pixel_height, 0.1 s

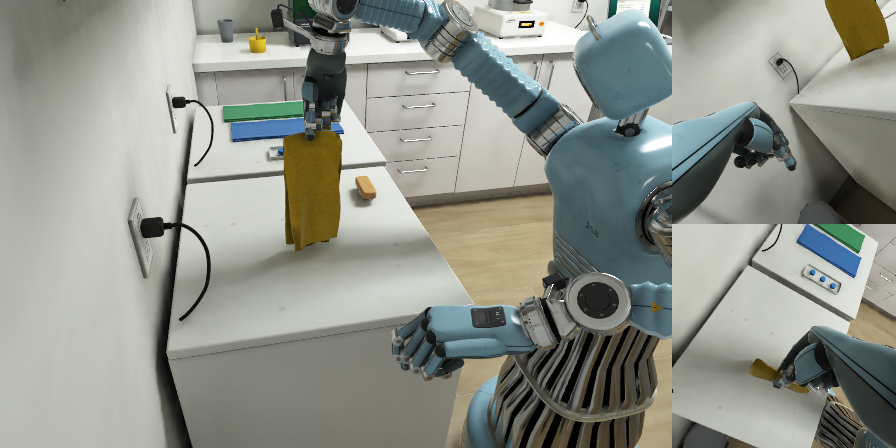R -49 349 848, -6 70 -71, -11 70 70, 0, tips 17 75 127, 19 91 126, 7 70 68, -10 65 57, -22 63 50. L 126 536 461, -17 99 2, 97 17 -15, 8, tips 17 -66 127, 16 -112 128, 6 -69 81, -9 -63 72, -20 -61 63. Camera 600, 0 54 84, 100 0 0

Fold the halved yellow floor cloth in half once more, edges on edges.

R309135251t500516494i503484494m501499499r500500500l501500500 L423364063500500500499t500499500i500500500m500501500r500500500l501500500
